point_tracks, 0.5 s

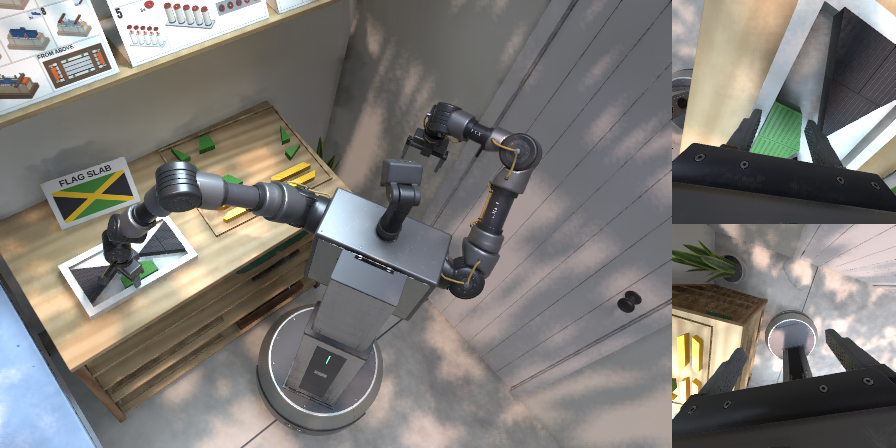R 284 -211 1741, -17 52 84, 92 39 -5, 110. L -638 163 1593, -18 52 84, -79 -58 19, 61. Base. Camera 1574, 17 -52 -84
0: (431.1, 137.1, 1.640)
1: (401.6, 153.1, 1.744)
2: (437.4, 167.9, 1.737)
10: (121.4, 257.9, 1.492)
11: (118.6, 268.1, 1.600)
12: (137.5, 283.8, 1.585)
base: (0.000, 0.000, 0.000)

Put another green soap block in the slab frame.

0: (431.1, 137.1, 1.640)
1: (401.5, 153.1, 1.744)
2: (437.3, 167.9, 1.738)
10: (120.0, 253.3, 1.470)
11: (117.3, 264.0, 1.578)
12: (136.4, 279.8, 1.563)
